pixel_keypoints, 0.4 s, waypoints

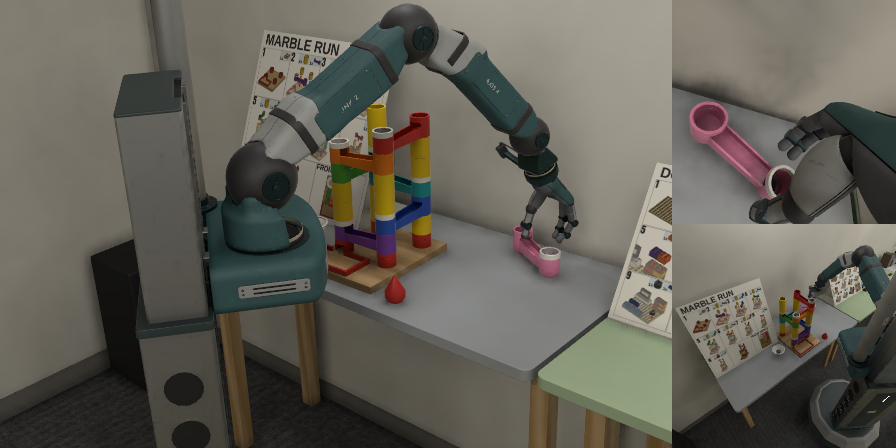R 422 19 1826, -21 90 38, 92 5 38, 61, tips 15 8 124, 21 84 125, 4 84 125. Base. Camera 855, -6 -92 -40

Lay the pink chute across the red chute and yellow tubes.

R711426508686506518715499513t500505500i500494500m500495500 B500500500
